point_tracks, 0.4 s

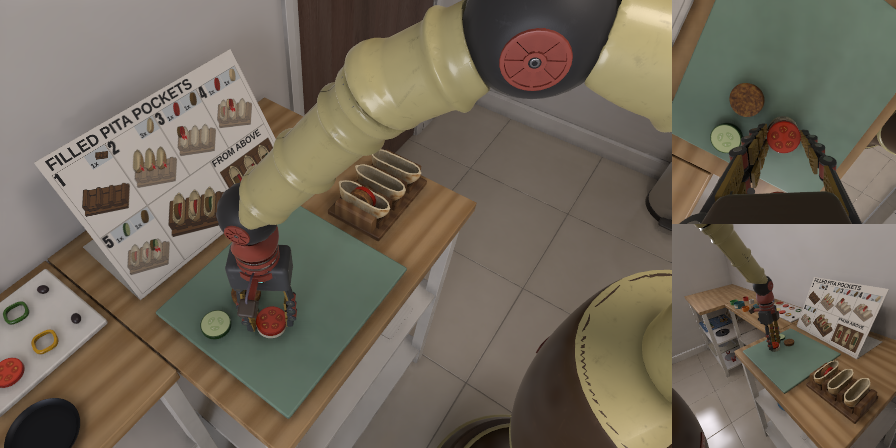R -113 159 884, 0 63 78, 100 4 -4, 52. Camera 1635, 0 -63 -78
0: (261.6, 277.0, 0.790)
1: (249.0, 313.7, 0.885)
2: (290.2, 315.6, 0.883)

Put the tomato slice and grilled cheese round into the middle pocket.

0: (261.7, 277.0, 0.790)
1: (244.4, 313.4, 0.886)
2: (294.9, 315.9, 0.882)
